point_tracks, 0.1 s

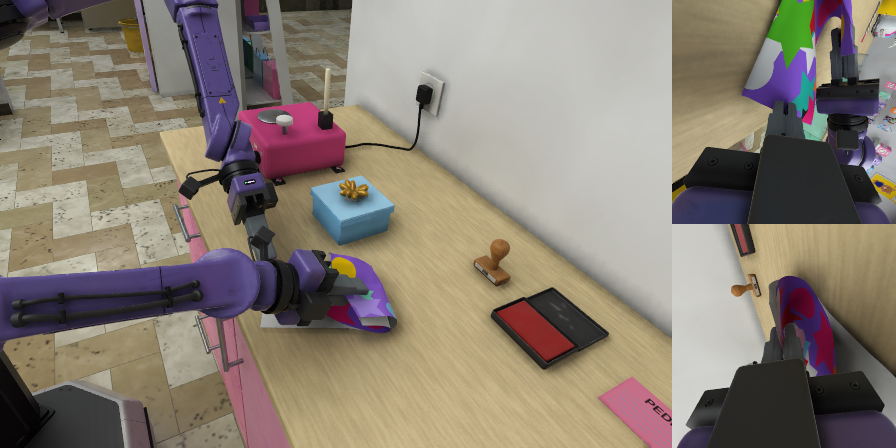R 28 99 642, 76 14 63, -45 81 37, 6. L -113 49 694, 34 92 -21, 32 -33 -89, 4. Camera 517, 7 -79 -60
0: (287.0, 286.1, 0.566)
1: (358.2, 282.9, 0.637)
2: (350.0, 296.2, 0.647)
10: (242.5, 186.4, 0.720)
11: (265.9, 251.4, 0.684)
12: (263.4, 255.3, 0.705)

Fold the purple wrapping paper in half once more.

0: (287.1, 286.2, 0.566)
1: (357.6, 284.3, 0.638)
2: (351.0, 295.0, 0.646)
10: (253.9, 191.6, 0.732)
11: (277.8, 255.4, 0.694)
12: (274.7, 259.6, 0.718)
